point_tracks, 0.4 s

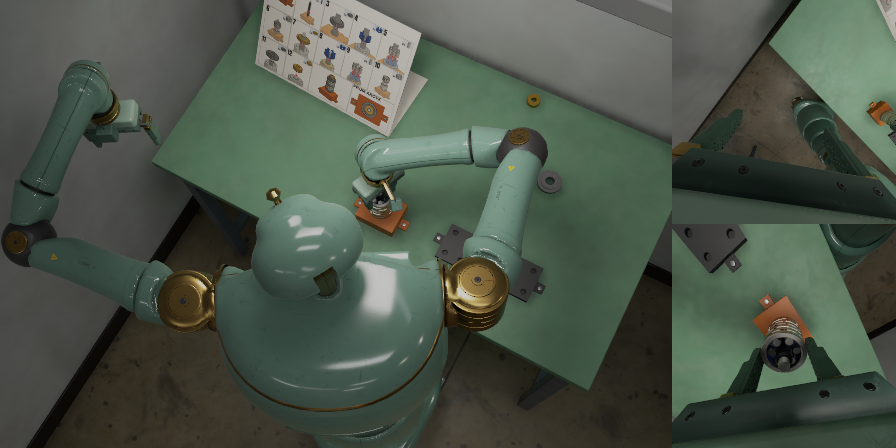R 100 -65 1691, 9 34 94, -78 61 -15, 58. L -419 -170 1484, 9 33 94, 100 -3 -8, 110. Base. Camera 2548, -9 -33 -94
0: (377.0, 173.6, 1.578)
1: (391.8, 184.2, 1.696)
2: (365.7, 204.8, 1.685)
10: (103.2, 110.0, 1.372)
11: (157.8, 137.1, 1.479)
12: (94.9, 140.0, 1.490)
base: (0.000, 0.000, 0.000)

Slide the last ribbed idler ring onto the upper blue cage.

0: (377.0, 173.9, 1.578)
1: (396.8, 180.6, 1.699)
2: (360.6, 209.2, 1.683)
10: (103.2, 110.1, 1.371)
11: (157.8, 137.2, 1.478)
12: (94.9, 140.1, 1.489)
base: (0.000, 0.000, 0.001)
